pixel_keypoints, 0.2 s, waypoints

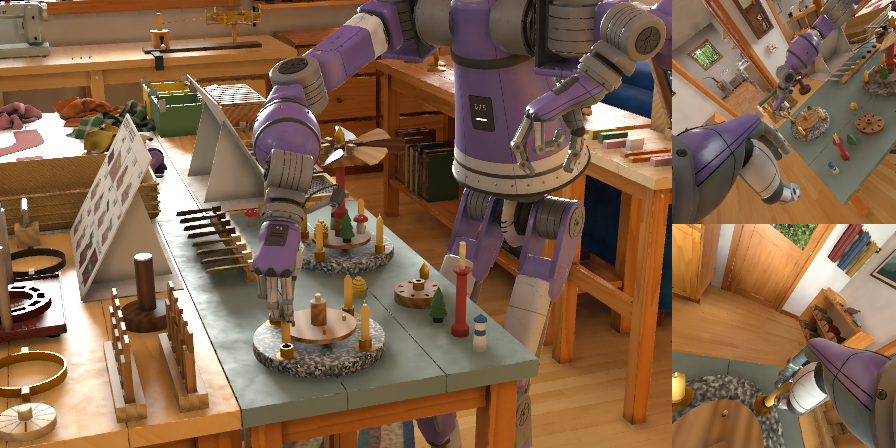R -79 136 1471, 2 95 32, -20 32 -93, 4, tips 14 37 124, 24 56 125, 6 57 125, -10 43 56. L 317 -89 1406, 1 95 32, 100 -3 4, 44, tips 15 -17 124, 23 -76 125, 6 -76 126, -10 -40 66. Base. Camera 701, -2 -95 -32

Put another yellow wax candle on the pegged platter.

R446522502451627499448634502t502515495i498491496m500493497r500500500 L715291500732409500687411500t500500500i500500500r500500499
